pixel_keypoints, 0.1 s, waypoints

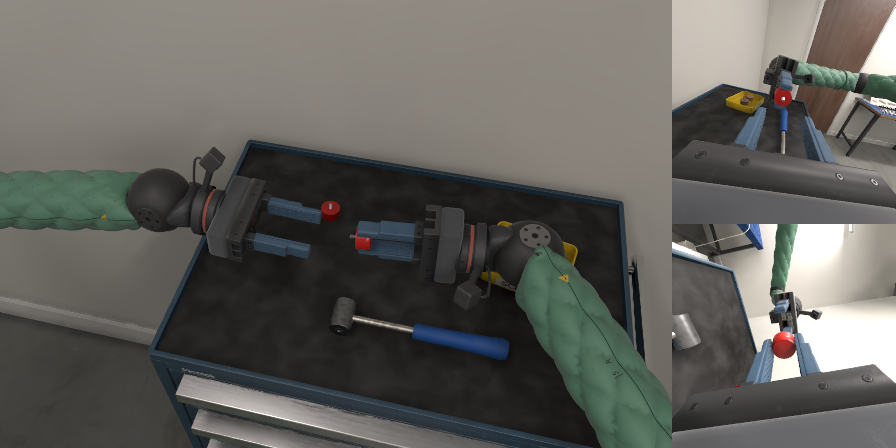R 41 19 828, -98 -10 14, -6 -59 -80, 29. L -39 11 841, 97 21 -10, -23 75 -62, 50. Camera 817, 0 -64 -77

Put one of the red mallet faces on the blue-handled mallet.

R641493499550514486549505512 L392479485469552507482493506
